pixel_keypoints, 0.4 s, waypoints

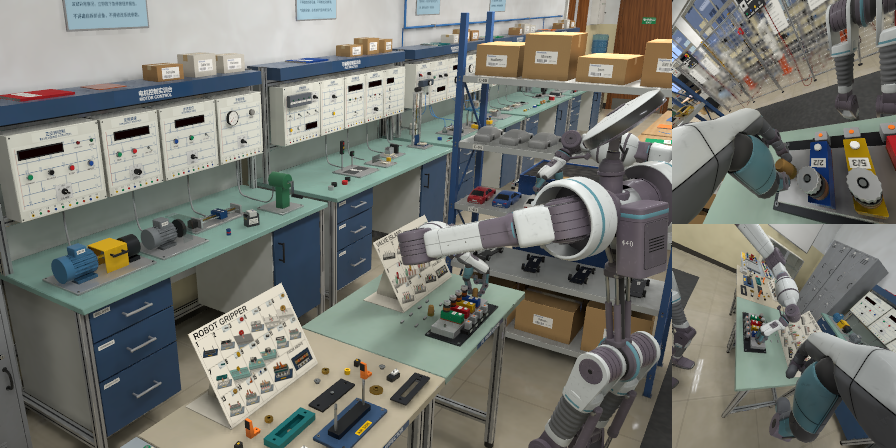R 883 -111 2633, 0 94 34, -93 12 -34, 22, tips 24 29 133, 25 88 135, 9 54 92. L 557 269 2512, 1 94 34, -100 -2 8, 4, tips 14 -41 153, 31 -74 155, 9 -55 88. Base. Camera 1169, 0 -94 -34

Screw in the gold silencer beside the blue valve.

R711418500713458501703460500t500499501i500500500m500499500 L639557500636598500639599500t492495500i508505500m500500499 B500500500
